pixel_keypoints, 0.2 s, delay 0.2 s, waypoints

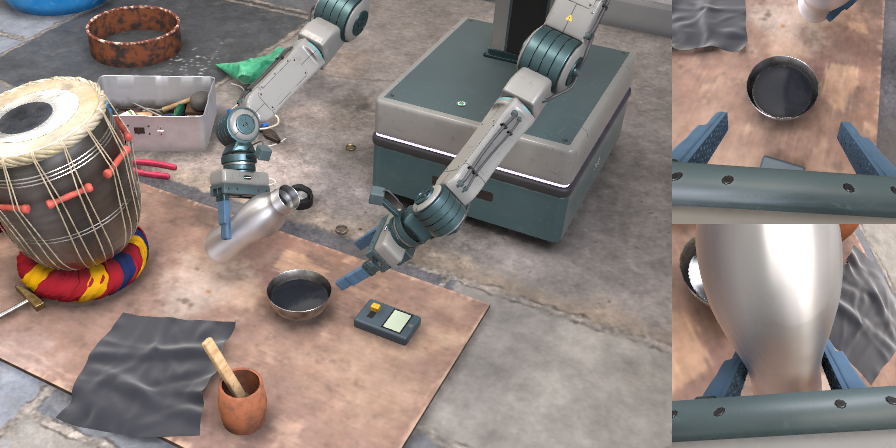R -181 19 1670, 6 99 -11, -73 -3 -69, 67. L 32 70 1570, -68 44 59, 30 -57 77, 110. Camera 1137, 0 -80 -59

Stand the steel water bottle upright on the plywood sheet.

R404415507431502498397503505 L563513500
